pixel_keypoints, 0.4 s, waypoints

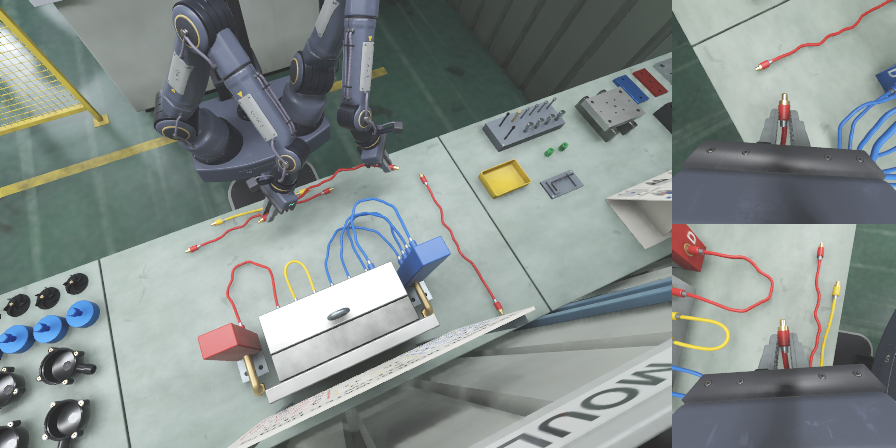R -192 -26 961, -40 61 68, -62 -73 29, 15. L 154 -176 1026, 49 42 76, -19 91 -38, 15. Base. Camera 1019, 1 -38 -92

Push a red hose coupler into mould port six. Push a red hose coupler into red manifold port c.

R419466435417521438411515431 L499403427515451431519443425 B500500500
